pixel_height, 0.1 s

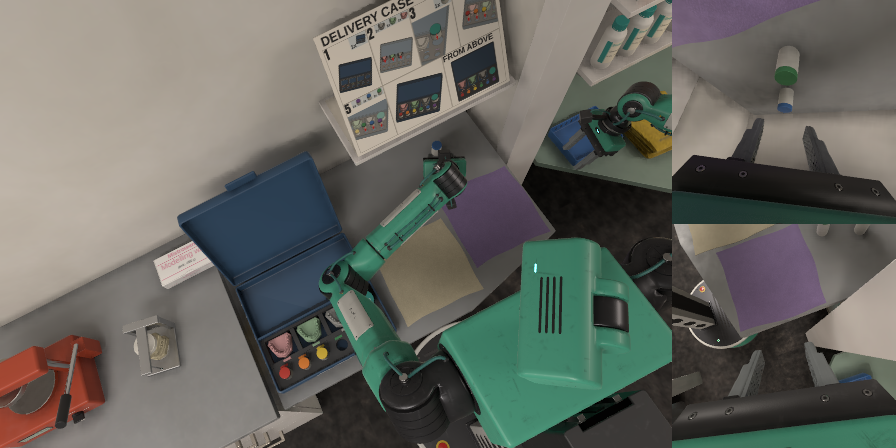R 464 1175 634, -41 91 -12, -27 0 96, 52. L 133 1252 697, 1 71 71, -100 -1 3, 50. Base. Camera 1365, -13 92 37, 99 14 0

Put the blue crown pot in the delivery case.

R573155190 L440150095501495500500 B500500500
